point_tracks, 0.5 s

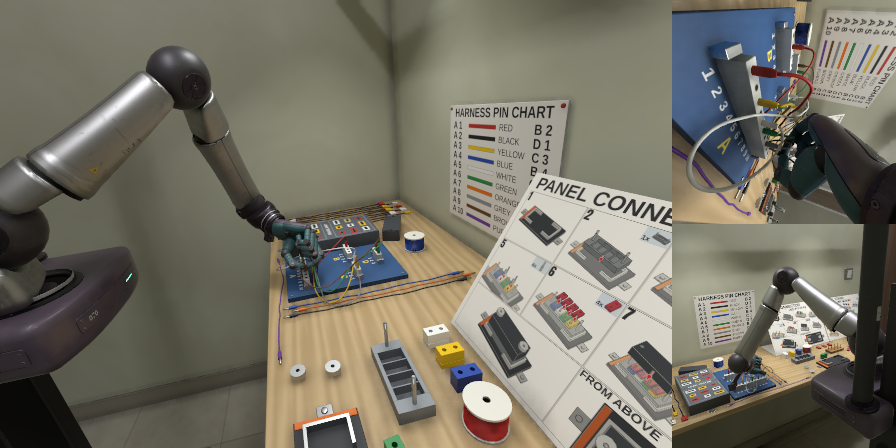R -67 105 726, 22 79 -57, 98 -17 13, 0, tips 18 37 106, 19 53 108, 6 45 63, -10 43 56, -22 42 51. Base. Camera 405, -12 -93 -35
0: (298.3, 226.9, 0.794)
1: (301.7, 269.0, 0.725)
2: (310.2, 267.3, 0.727)
3: (0.018, 0.037, 0.106)
4: (0.019, 0.053, 0.108)
5: (0.006, 0.045, 0.063)
6: (-0.010, 0.043, 0.056)
7: (-0.022, 0.042, 0.051)
base: (0.000, 0.000, 0.000)

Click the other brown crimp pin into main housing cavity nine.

0: (296.9, 229.2, 0.802)
1: (300.2, 271.0, 0.732)
2: (308.7, 269.4, 0.734)
3: (0.018, 0.048, 0.100)
4: (0.021, 0.042, 0.101)
6: (-0.010, 0.042, 0.056)
7: (-0.021, 0.041, 0.052)
